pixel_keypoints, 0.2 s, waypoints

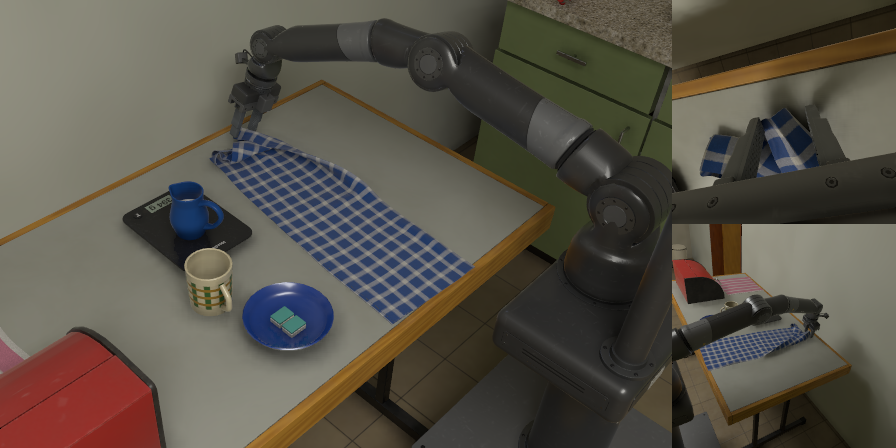R -210 -218 1842, -33 72 61, 64 -30 71, 46. Camera 1077, 5 -75 -66

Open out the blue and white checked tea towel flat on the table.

R424283494399353495420344495
